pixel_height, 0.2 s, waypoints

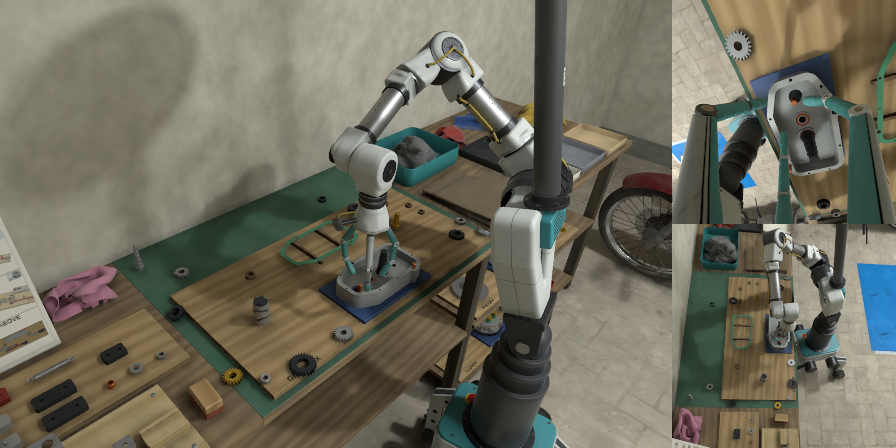R 98 781 934, 1 100 -1, 7 1 100, 64, tips 0 -36 200, 35 20 200, -34 20 200. Base. Camera 872, 2 56 83, 100 -3 0

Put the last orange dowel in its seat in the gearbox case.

R363275090501504501478t500512500i489494500m511494500 B500500500
